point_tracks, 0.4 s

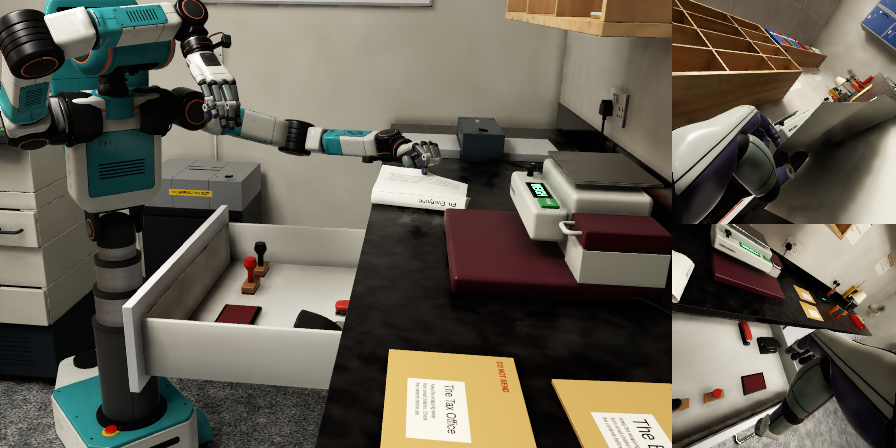R -235 -216 1379, -2 95 32, 62 26 -74, 93, tips 15 -10 122, 21 103 119, 4 105 123, -13 105 119, -28 101 98. L 216 -109 1580, 33 81 -49, -24 57 78, 0, tips 17 -39 104, 20 -52 102, 7 -33 70, -8 -29 64, -17 -31 56. Camera 1354, 1 -95 -32
0: (218.6, 58.0, 1.341)
1: (207.7, 114.1, 1.421)
2: (234.8, 121.9, 1.337)
3: (0.015, -0.010, 0.122)
4: (0.021, 0.103, 0.119)
5: (0.004, 0.105, 0.123)
6: (-0.013, 0.105, 0.119)
7: (-0.028, 0.101, 0.098)
10: (407.4, 138.6, 1.639)
11: (425.3, 179.3, 1.588)
12: (428.3, 174.0, 1.573)
13: (0.017, -0.039, 0.104)
14: (0.020, -0.052, 0.102)
15: (0.007, -0.033, 0.070)
16: (-0.008, -0.029, 0.064)
17: (-0.017, -0.031, 0.056)

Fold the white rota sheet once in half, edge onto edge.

0: (218.6, 57.9, 1.341)
1: (207.8, 114.1, 1.421)
2: (234.8, 121.9, 1.337)
10: (400.7, 140.3, 1.632)
11: (416.9, 184.9, 1.599)
12: (420.0, 180.8, 1.581)
13: (0.018, -0.045, 0.100)
14: (0.021, -0.046, 0.097)
16: (-0.009, -0.029, 0.063)
17: (-0.016, -0.031, 0.057)
